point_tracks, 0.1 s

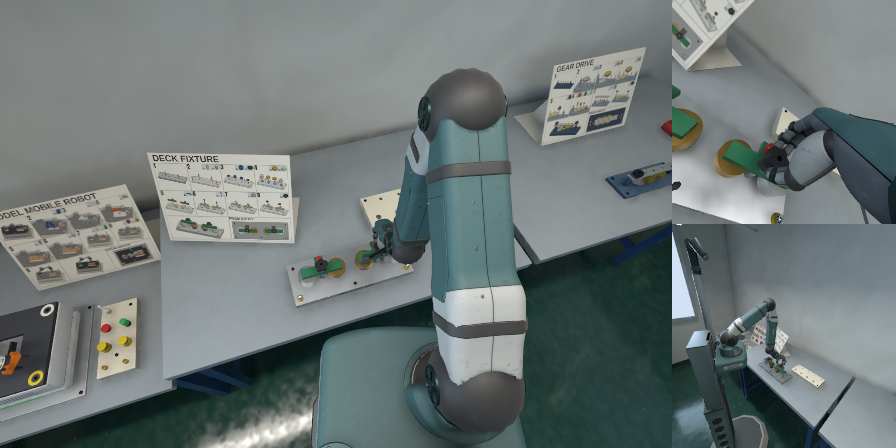R 130 62 931, 1 52 86, -10 -85 51, 26, tips 15 24 124, 25 64 125, 6 67 125. Base. Head 2 58. Camera 947, 0 -53 -85
0: (384.5, 222.9, 0.828)
1: (380.9, 251.2, 0.919)
2: (378.2, 237.1, 0.943)
3: (0.015, 0.024, 0.124)
4: (0.025, 0.064, 0.125)
5: (0.006, 0.067, 0.125)
base: (0.000, 0.000, 0.000)
head: (0.032, 1.013)

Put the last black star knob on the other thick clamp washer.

0: (383.4, 224.4, 0.836)
1: (379.7, 249.9, 0.931)
2: (377.9, 240.5, 0.947)
3: (0.018, 0.043, 0.119)
4: (0.022, 0.052, 0.121)
5: (0.006, 0.059, 0.122)
head: (0.032, 1.011)
